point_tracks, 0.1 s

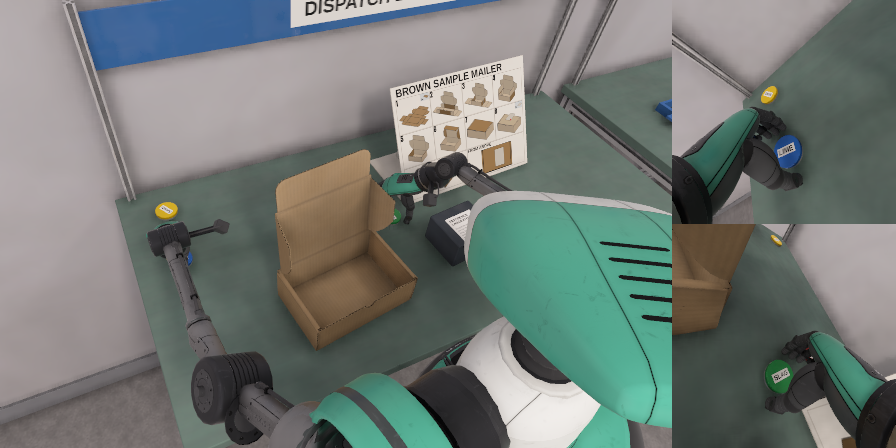R 136 -25 1298, -10 66 74, -93 -33 17, 74, tips 15 2 125, 21 91 126, 4 91 125, -13 92 122, -28 92 108. L -352 75 1165, -8 65 76, 40 72 -57, 74, tips 15 -2 124, 21 -91 125, 4 -91 125, -13 -92 122, -27 -90 109. Base. Camera 1834, 7 -67 -74
0: (397.9, 178.5, 1.209)
1: (406.7, 219.1, 1.290)
2: (371.4, 206.9, 1.306)
3: (0.015, 0.002, 0.125)
4: (0.021, 0.091, 0.126)
5: (0.004, 0.091, 0.125)
6: (-0.013, 0.092, 0.122)
7: (-0.028, 0.092, 0.108)
10: (171.0, 221.6, 1.074)
11: (184.6, 272.0, 1.138)
12: (175.2, 240.7, 1.191)
13: (0.015, -0.002, 0.124)
14: (0.021, -0.091, 0.125)
15: (0.004, -0.091, 0.125)
16: (-0.013, -0.092, 0.122)
17: (-0.027, -0.090, 0.109)
base: (0.000, 0.000, 0.000)

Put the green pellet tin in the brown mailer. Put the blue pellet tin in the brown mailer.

0: (397.7, 179.5, 1.211)
1: (404.6, 219.3, 1.293)
2: (373.0, 208.4, 1.308)
3: (0.015, 0.010, 0.125)
4: (0.021, 0.085, 0.126)
5: (0.004, 0.083, 0.125)
6: (-0.012, 0.084, 0.122)
7: (-0.028, 0.083, 0.109)
10: (171.1, 221.7, 1.077)
11: (184.1, 270.4, 1.142)
12: (176.0, 243.5, 1.190)
13: (0.015, -0.011, 0.124)
14: (0.021, -0.082, 0.125)
15: (0.004, -0.083, 0.125)
16: (-0.013, -0.084, 0.122)
17: (-0.028, -0.083, 0.109)
